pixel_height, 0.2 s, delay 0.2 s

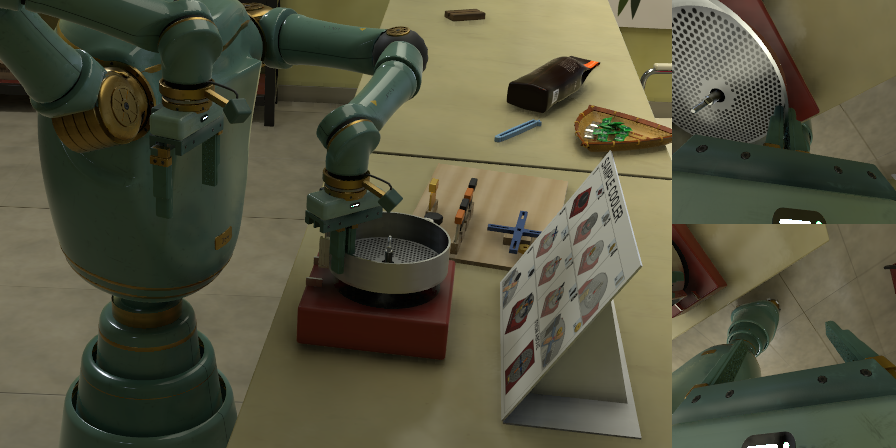R -167 588 1354, 0 100 0, -39 0 -92, 110. L 45 769 1522, 0 100 0, -80 0 -60, 4. Base. Camera 897, 2 42 91, 100 -5 0

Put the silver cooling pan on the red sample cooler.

R187190310 L340269117501500499496 B500500500
